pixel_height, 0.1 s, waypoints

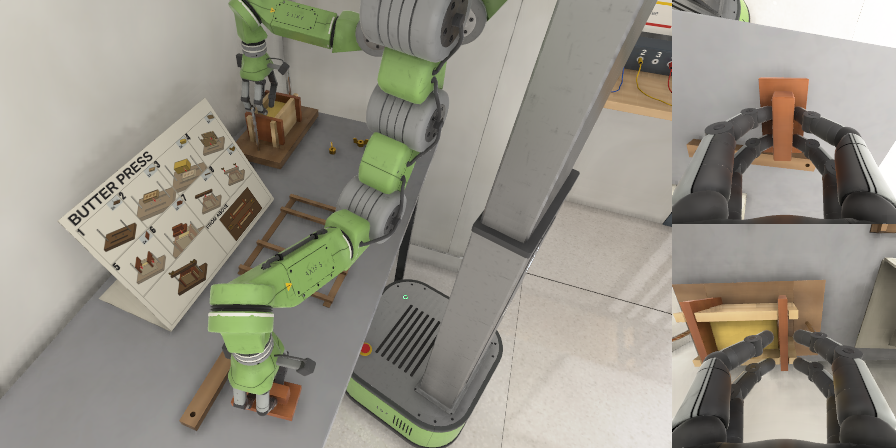R -199 675 1057, 0 100 -1, -35 -1 -93, 21, tips 19 -19 147, 18 18 147, -18 18 146, -18 -19 147. L -117 740 305, 0 100 0, -25 0 -97, 16, tips 18 15 146, 18 -17 146, -18 -17 146, -18 15 146. Base. Camera 819, 0 74 68, 100 0 0

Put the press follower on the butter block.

R260102152500499500499t500500500i500500499m500501500r500500499 L263386088500500500485t500485493i500524489m500523489r500477489 B500500500
